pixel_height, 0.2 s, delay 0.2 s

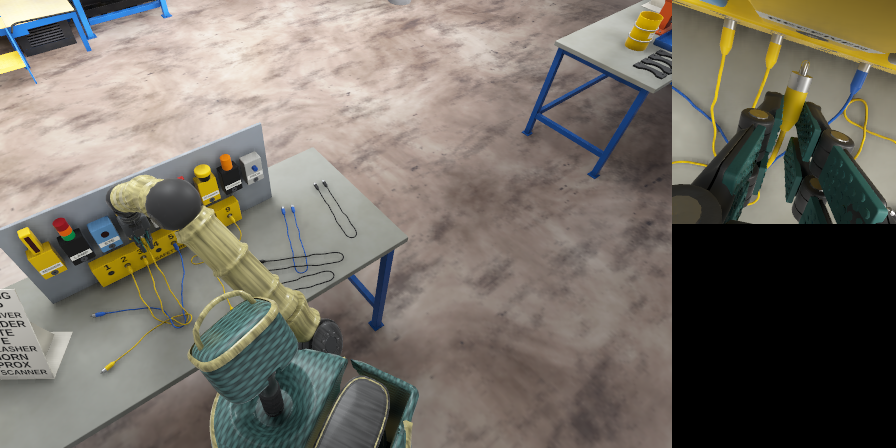R -651 1228 946, -2 100 3, 81 0 59, 14. Base. Camera 1433, 1 76 65, 100 -1 0

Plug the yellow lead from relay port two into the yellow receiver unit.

R142240201503502503494 B500500500
